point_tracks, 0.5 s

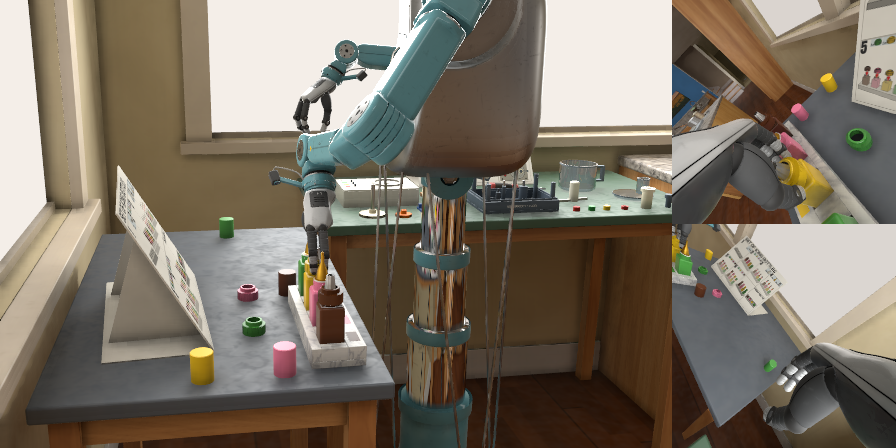R -58 -261 2120, -1 97 26, -87 12 -48, 35, tips 16 22 124, 21 72 126, 4 72 125. L -40 73 1478, -1 96 27, -14 -27 95, 38, tips 15 -19 125, 21 -72 126, 4 -72 126. Base. Camera 588, 1 -96 -26
0: (314.1, 82.9, 2.089)
1: (322.7, 126.8, 2.133)
2: (304.9, 128.0, 2.107)
3: (0.016, 0.022, 0.124)
4: (0.021, 0.072, 0.126)
5: (0.004, 0.072, 0.125)
10: (314.2, 200.3, 1.446)
11: (312.3, 256.9, 1.506)
12: (315.9, 266.4, 1.450)
13: (0.015, -0.019, 0.125)
14: (0.021, -0.072, 0.126)
15: (0.004, -0.072, 0.126)
base: (0.000, 0.000, 0.000)

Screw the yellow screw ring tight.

0: (314.1, 82.9, 2.089)
1: (322.8, 126.8, 2.133)
2: (304.9, 128.0, 2.107)
3: (0.016, 0.021, 0.124)
10: (314.2, 200.7, 1.446)
11: (314.0, 258.7, 1.497)
12: (314.3, 265.3, 1.459)
13: (0.017, -0.048, 0.116)
14: (0.020, -0.054, 0.121)
15: (0.005, -0.063, 0.122)
